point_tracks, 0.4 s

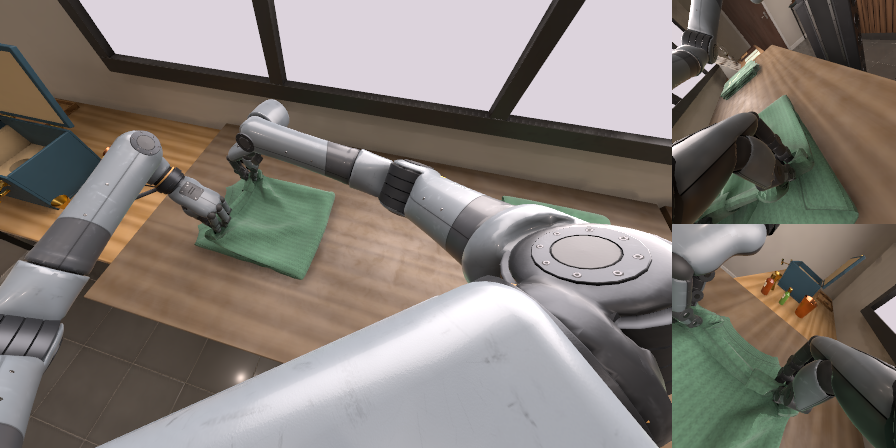R -257 -142 727, 0 53 85, -97 -22 14, 2, tips 17 36 124, 24 54 125, 6 55 125, -13 49 122. L -311 4 635, 0 53 85, -97 -22 14, 2, tips 16 -34 125, 24 -52 125, 6 -52 126, -13 -49 122. Base. Head -22 58. Camera 613, 0 -53 -85
0: (234.9, 142.4, 0.626)
1: (252.2, 175.9, 0.726)
2: (245.5, 174.5, 0.729)
3: (0.017, 0.036, 0.124)
4: (0.024, 0.054, 0.125)
5: (0.006, 0.055, 0.125)
6: (-0.013, 0.049, 0.122)
10: (192.6, 195.8, 0.533)
11: (211.7, 223.8, 0.636)
12: (219.2, 225.6, 0.633)
13: (0.016, -0.034, 0.125)
14: (0.024, -0.052, 0.125)
15: (0.006, -0.052, 0.126)
16: (-0.013, -0.049, 0.122)
base: (0.000, 0.000, 0.000)
head: (-0.385, 1.011)

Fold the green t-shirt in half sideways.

0: (232.0, 149.0, 0.649)
1: (248.9, 180.3, 0.750)
2: (243.0, 179.1, 0.752)
3: (0.020, 0.065, 0.112)
4: (0.023, 0.038, 0.119)
5: (0.006, 0.045, 0.120)
6: (-0.013, 0.048, 0.121)
10: (191.2, 200.8, 0.556)
11: (210.1, 226.9, 0.660)
12: (216.7, 228.6, 0.657)
13: (0.020, -0.066, 0.112)
14: (0.022, -0.033, 0.118)
15: (0.006, -0.043, 0.121)
16: (-0.013, -0.048, 0.121)
